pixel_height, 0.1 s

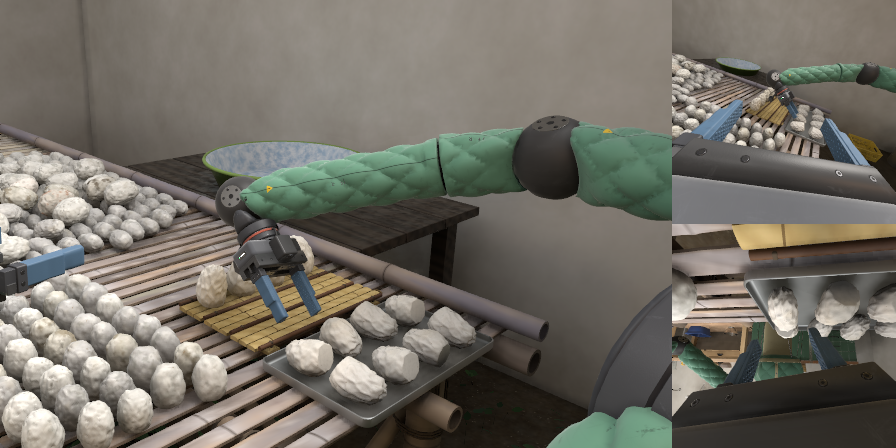R -44 466 949, 49 65 -59, 64 20 74, 67. L -308 257 649, 44 7 90, 90 -1 -44, 110. Camera 561, 1 32 95, 100 -4 0

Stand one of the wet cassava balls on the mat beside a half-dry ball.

R294314088501499500500 L029245304
